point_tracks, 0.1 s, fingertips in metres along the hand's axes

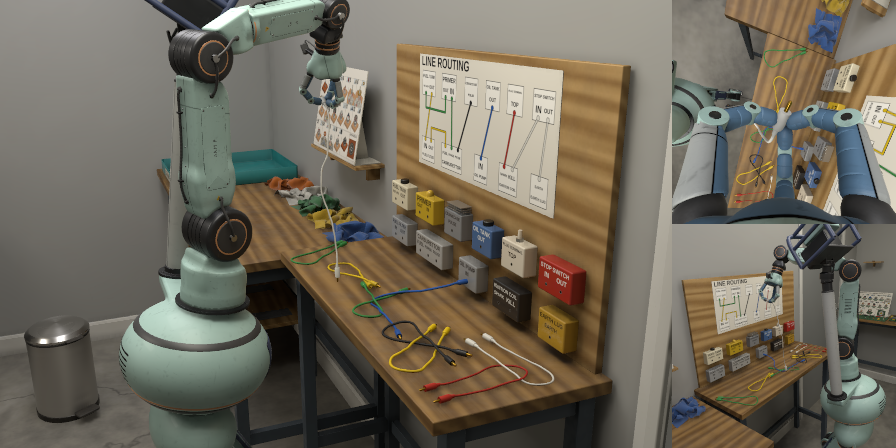R -27 -300 1783, -4 75 66, 99 -6 12, 10, tips 0 -16 132, 9 6 131, -10 7 131. Base. Camera 714, -2 -96 -29
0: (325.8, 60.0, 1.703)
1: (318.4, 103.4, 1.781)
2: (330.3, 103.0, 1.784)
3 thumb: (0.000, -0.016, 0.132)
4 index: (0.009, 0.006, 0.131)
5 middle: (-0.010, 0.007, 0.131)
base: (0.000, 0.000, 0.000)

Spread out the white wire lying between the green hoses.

0: (332.3, 69.2, 1.729)
1: (324.1, 112.5, 1.801)
2: (331.6, 112.0, 1.807)
3 thumb: (0.000, -0.010, 0.129)
4 index: (0.007, 0.002, 0.129)
5 middle: (-0.008, 0.002, 0.128)
